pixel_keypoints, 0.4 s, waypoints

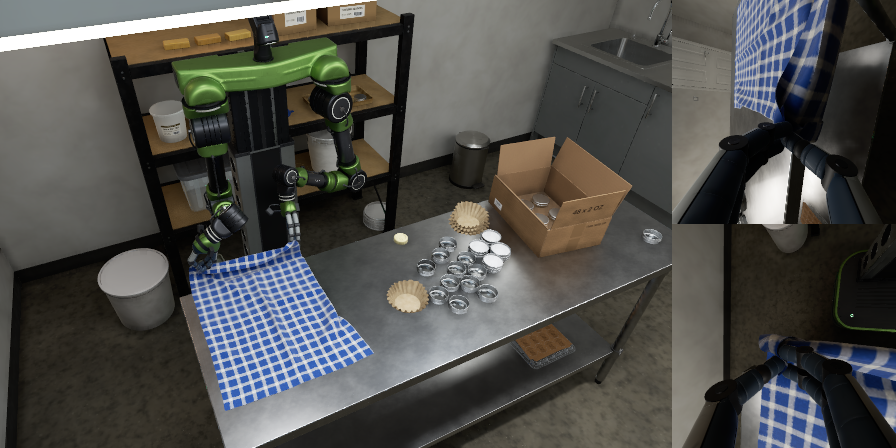R -467 146 1699, -34 70 63, 80 -14 59, 0, tips 0 -8 144, 12 3 146, -12 4 147. L -154 52 1817, 22 93 -28, -24 33 91, 0, tips 0 5 145, 12 0 145, -12 -6 147. Camera 1241, 0 -78 -63

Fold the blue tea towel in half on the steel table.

R375512439363555430369555431t500512495i500490495m500488494 L456473458465515438465506433t500485492i500508496m500514493
